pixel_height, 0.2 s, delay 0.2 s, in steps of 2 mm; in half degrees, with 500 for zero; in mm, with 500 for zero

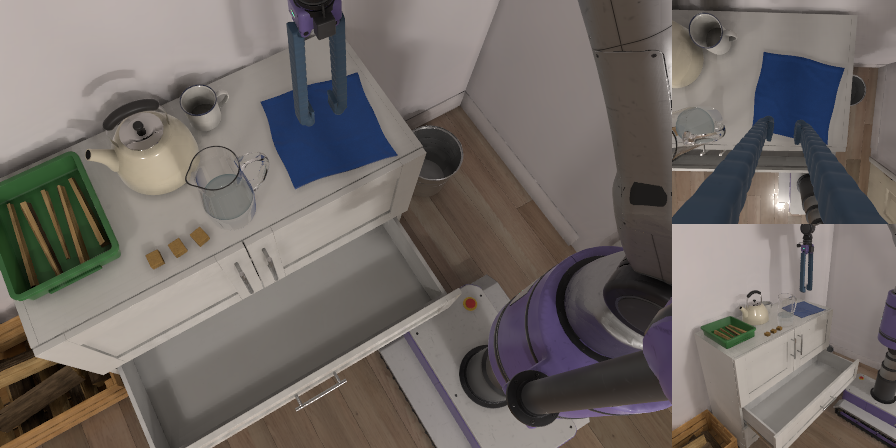R -26 972 652, 2 100 -1, 91 -1 41, 43. Camera 2021, 1 93 37, 100 -1 0

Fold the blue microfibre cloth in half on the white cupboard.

R299113494501507501500
